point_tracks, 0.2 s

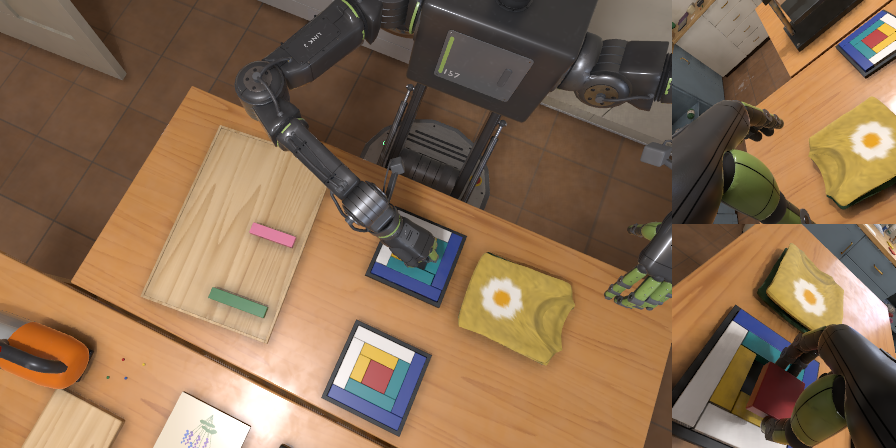R 157 47 968, 3 27 96, 90 41 -14, 47, tips 13 15 124, 24 77 125, 6 77 125, -10 43 56, -22 41 51. L 462 61 729, 1 26 97, 41 -88 23, 96, tips 15 12 123, 21 -106 124, 4 -106 125, -13 -107 122, -28 -104 102. Base. Camera 1014, -1 -26 -96
0: (417.2, 231.2, 0.853)
1: (394.6, 238.7, 0.973)
2: (423.5, 251.9, 0.964)
3: (0.013, 0.015, 0.124)
4: (0.024, 0.077, 0.125)
5: (0.006, 0.077, 0.125)
6: (-0.010, 0.043, 0.056)
7: (-0.022, 0.041, 0.051)
10: (677.5, 245.3, 0.613)
11: (632.9, 229.3, 0.742)
12: (613.9, 294.5, 0.715)
13: (0.015, 0.012, 0.123)
14: (0.021, -0.106, 0.124)
15: (0.004, -0.106, 0.125)
16: (-0.013, -0.107, 0.122)
17: (-0.028, -0.104, 0.102)
base: (0.000, 0.000, 0.000)

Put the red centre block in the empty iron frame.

0: (426.1, 236.3, 0.861)
1: (406.1, 245.2, 0.980)
2: (428.8, 255.0, 0.973)
3: (0.014, 0.027, 0.123)
4: (0.023, 0.071, 0.124)
5: (0.007, 0.071, 0.123)
6: (-0.010, 0.044, 0.055)
7: (-0.021, 0.041, 0.052)
10: (677.5, 245.3, 0.613)
11: (633.0, 229.4, 0.742)
12: (614.0, 294.7, 0.715)
